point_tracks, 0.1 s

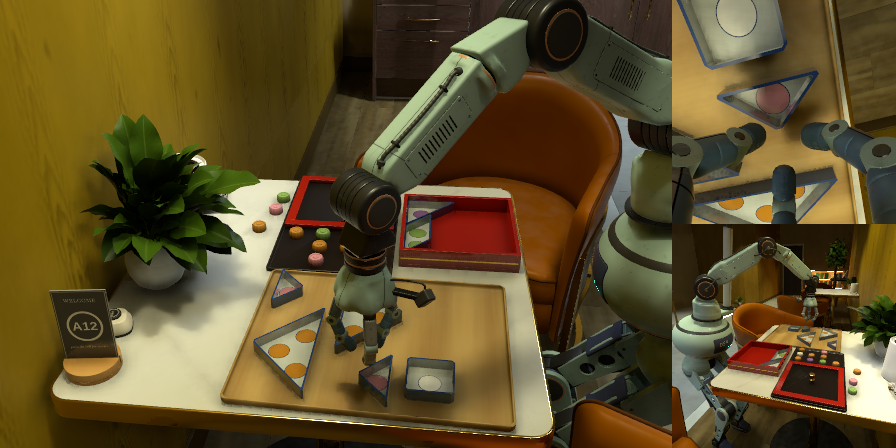R 45 186 1068, 2 86 51, -80 32 -51, 29, tips 0 -23 147, 20 11 147, -19 11 146. Base. Camera 1538, -2 -86 -50
0: (364.3, 280.6, 1.007)
1: (377.0, 338.8, 1.080)
2: (351.6, 352.1, 1.055)
3: (0.000, -0.023, 0.147)
4: (0.020, 0.011, 0.147)
5: (-0.019, 0.011, 0.146)
base: (0.000, 0.000, 0.000)

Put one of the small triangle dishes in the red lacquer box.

0: (364.2, 285.8, 1.009)
1: (377.0, 343.5, 1.083)
2: (351.3, 357.0, 1.058)
5: (-0.019, 0.012, 0.146)
